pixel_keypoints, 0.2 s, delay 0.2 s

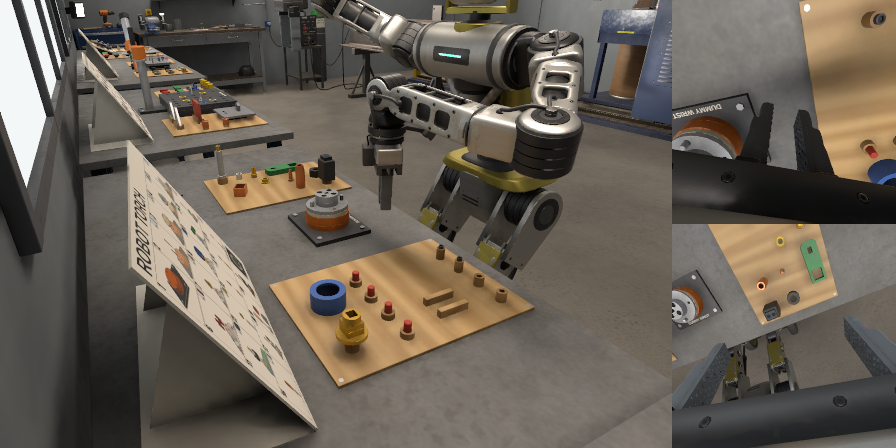R -111 -442 1128, 2 90 44, -30 -42 86, 110. L 96 -46 907, 2 90 44, 2 44 -90, 22. Base. Camera 1236, -2 -90 -44

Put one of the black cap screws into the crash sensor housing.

R451151500460234500449228500 L596399442594499444590485446 B500500500
